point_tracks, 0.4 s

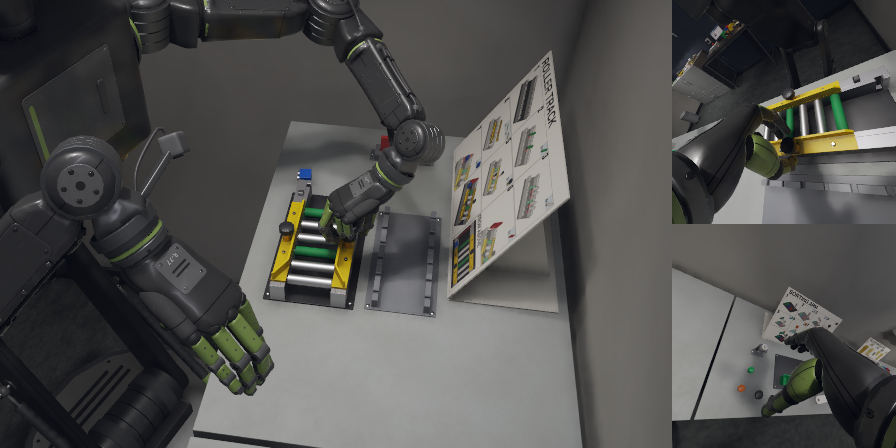R -126 124 759, -1 72 70, 88 33 -33, 96, tips 15 -12 123, 21 106 124, 4 106 125, -13 107 122, -28 104 102. L 24 14 1295, -2 71 70, 97 -15 18, 36, tips 15 -22 124, 24 -73 126, 7 -73 126, -10 -41 61, -22 -40 55. Base. Camera 991, 1 -72 -70
0: (200.1, 263.8, 0.675)
1: (168.1, 321.3, 0.778)
2: (261.4, 364.6, 0.740)
3: (0.015, -0.012, 0.123)
4: (0.021, 0.106, 0.124)
5: (0.004, 0.106, 0.125)
6: (-0.013, 0.107, 0.122)
7: (-0.028, 0.104, 0.102)
10: (350.9, 179.8, 1.210)
11: (363.9, 228.5, 1.300)
12: (333.1, 233.4, 1.290)
13: (0.015, -0.022, 0.124)
14: (0.024, -0.073, 0.126)
15: (0.007, -0.073, 0.126)
16: (-0.010, -0.041, 0.061)
17: (-0.022, -0.040, 0.055)
base: (0.000, 0.000, 0.000)

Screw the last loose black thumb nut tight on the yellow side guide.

0: (200.0, 263.1, 0.675)
1: (168.1, 320.9, 0.778)
2: (261.3, 364.0, 0.740)
10: (350.0, 178.9, 1.212)
11: (354.7, 220.5, 1.313)
12: (340.5, 240.2, 1.278)
14: (0.024, -0.072, 0.126)
15: (0.007, -0.072, 0.126)
16: (-0.010, -0.041, 0.065)
17: (-0.021, -0.040, 0.058)
